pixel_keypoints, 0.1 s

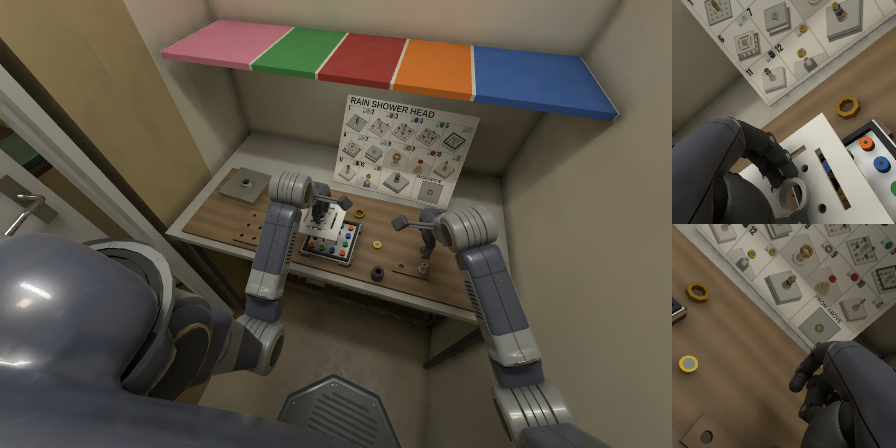R 216 43 654, 1 61 79, 14 -79 60, 32, tips 16 14 108, 16 79 109, 6 44 74, -10 40 66, -21 39 60. L -44 -27 723, -2 59 80, -27 77 -58, 27, tips 16 -25 124, 24 -68 125, 7 -68 125, -10 -43 56, -22 -42 51. Camera 689, 0 -61 -79

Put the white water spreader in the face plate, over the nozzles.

R598478500584535504583513497t500500500i500500500m500500499r500500500l500500500 L491444505490497510493483498t501488497i498505498m500506498r500500500l500500500
